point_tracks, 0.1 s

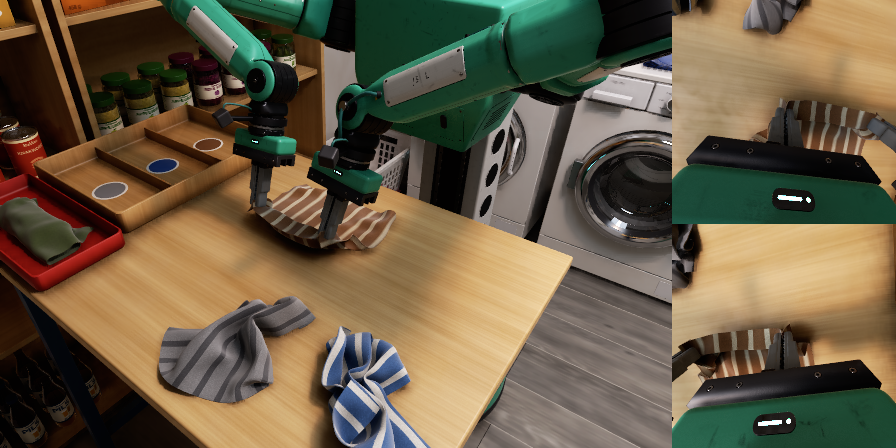R -142 -45 913, -15 95 28, -79 -29 54, 3. L -14 10 834, -29 88 37, -77 -45 46, 3. Base. Camera 551, -1 -81 -58
0: (264.9, 132.9, 0.879)
1: (261.9, 199.8, 0.906)
2: (253.2, 196.6, 0.919)
10: (348.1, 162.6, 0.789)
11: (321.6, 225.9, 0.839)
12: (331.9, 232.0, 0.828)
base: (0.000, 0.000, 0.000)

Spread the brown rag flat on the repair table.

0: (276.6, 132.0, 0.901)
1: (268.7, 197.9, 0.918)
2: (259.2, 194.4, 0.931)
10: (358.5, 161.0, 0.810)
11: (327.4, 223.3, 0.850)
12: (338.2, 229.7, 0.839)
